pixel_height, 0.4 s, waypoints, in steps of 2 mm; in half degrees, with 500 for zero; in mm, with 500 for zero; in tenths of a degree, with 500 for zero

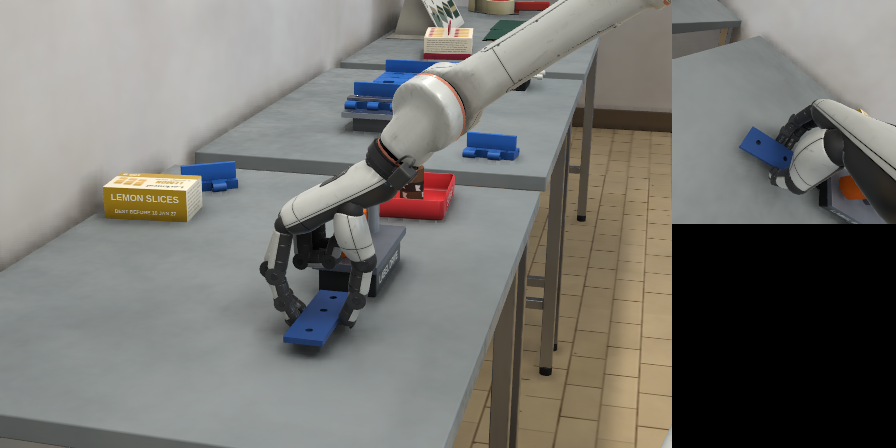R -20 523 1277, -1 100 0, -96 -1 28, 45, tips 21 33 177, 34 98 179, 9 99 178, -14 57 94, -31 55 85. Base. Camera 1404, 0 31 95, 100 0 0

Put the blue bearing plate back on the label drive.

R319295449500500500484t501517496i499493498m499494497r500500496l501501495 B500500500
